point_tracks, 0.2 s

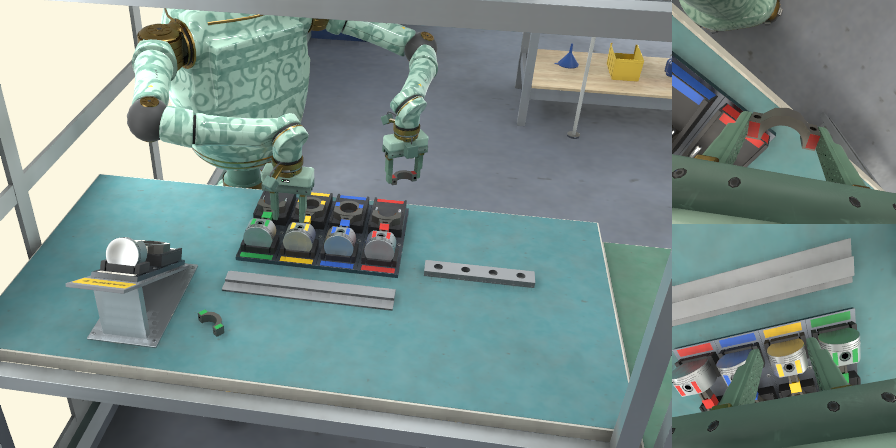R -108 -21 1771, -1 82 57, -99 -11 13, 50. L 180 -130 2067, -1 82 57, 94 -19 29, 71. Base. Camera 1152, 1 -82 -57
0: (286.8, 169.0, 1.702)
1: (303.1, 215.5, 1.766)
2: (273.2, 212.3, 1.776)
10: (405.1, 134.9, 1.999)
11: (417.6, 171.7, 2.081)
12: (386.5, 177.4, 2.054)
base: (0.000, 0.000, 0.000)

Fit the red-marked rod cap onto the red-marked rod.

0: (286.7, 169.0, 1.702)
1: (303.0, 215.4, 1.767)
2: (273.1, 212.2, 1.776)
10: (398.6, 142.5, 1.968)
11: (409.9, 182.1, 2.039)
12: (381.8, 183.4, 2.032)
